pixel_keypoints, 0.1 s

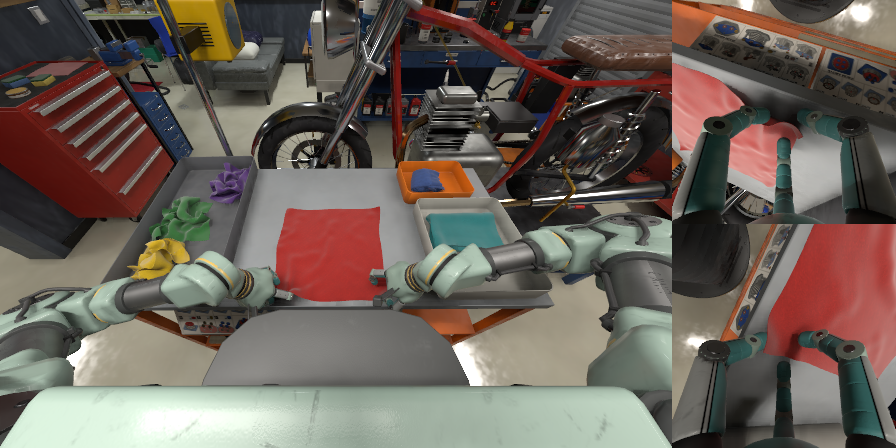R 131 172 610, -26 38 89, -1 -92 39, 38, tips 0 -27 146, 24 13 146, -24 14 147. L -157 183 600, 25 37 89, -68 73 -11, 38, tips 0 26 146, 24 -13 146, -24 -14 146. Base. Head 0 52. Camera 1489, 0 -61 -79

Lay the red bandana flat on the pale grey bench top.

R571583501548612498546575503t500495502i500500500m500500500 L414592502432614501449587503t500508502i500500500m499500500 B500500500 E500500
